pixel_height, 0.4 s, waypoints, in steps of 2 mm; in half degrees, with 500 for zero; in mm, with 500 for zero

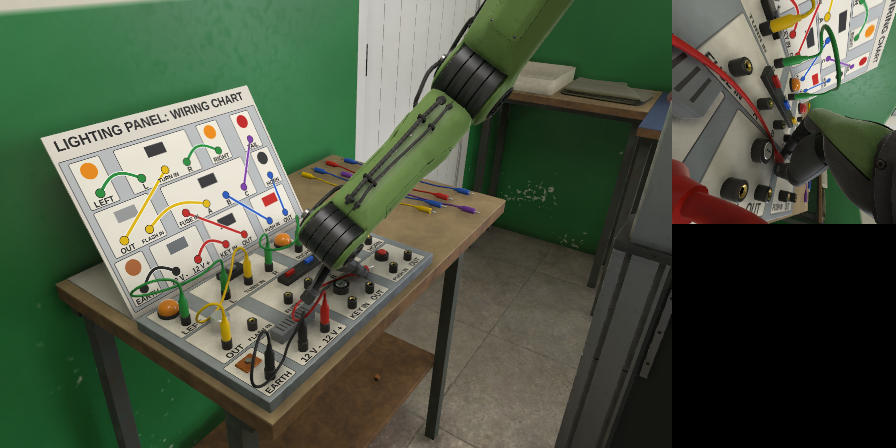R 42 478 742, 57 72 39, -56 0 83, 0, tips 15 37 123, 16 58 126, 7 44 67, -10 41 59. Camera 1332, 0 47 88, 100 -1 0

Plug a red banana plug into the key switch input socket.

R358265431503501498500t502521491i505473487m500500497r500501498
